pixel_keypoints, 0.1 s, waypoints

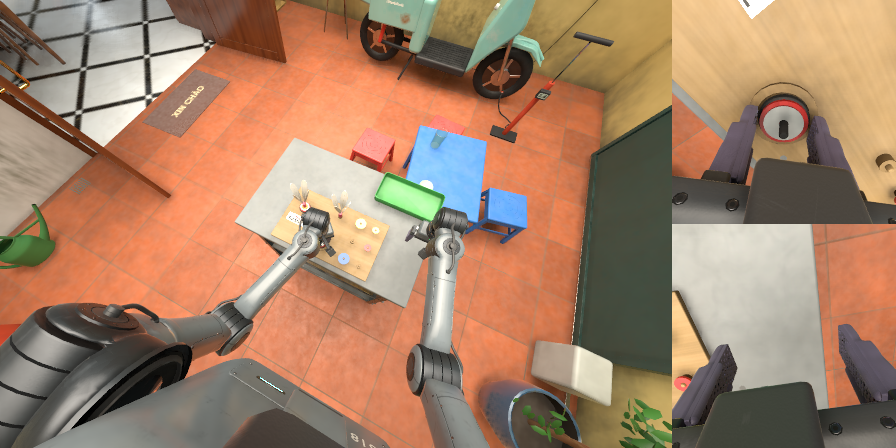R 307 70 798, 0 36 93, 90 42 -16, 94. L -59 66 868, 0 36 93, 95 -30 12, 47. Camera 868, 0 -36 -93

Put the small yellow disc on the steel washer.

R598511500 L482507485492519488475527488
